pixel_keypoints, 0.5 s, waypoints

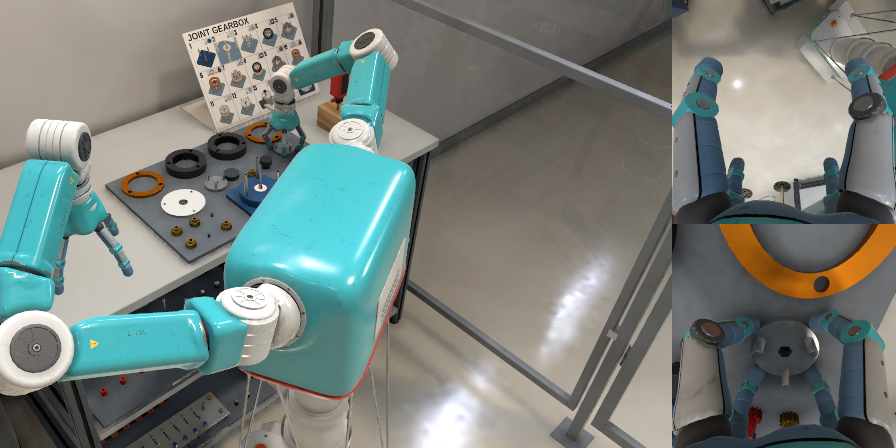R -151 -223 1926, -6 76 64, 100 2 8, 61, tips 0 -38 123, 38 0 123, 0 37 123, -36 0 123. L -397 53 1057, -6 77 64, 33 -59 74, 126, tips 0 73 123, 73 0 123, 0 -73 123, -73 0 123. Base. Camera 1947, 6 -77 -64

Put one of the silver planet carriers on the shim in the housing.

R448303479437358481459359480t500514496i482500495m500482496r517500495 L238460500 B500500500
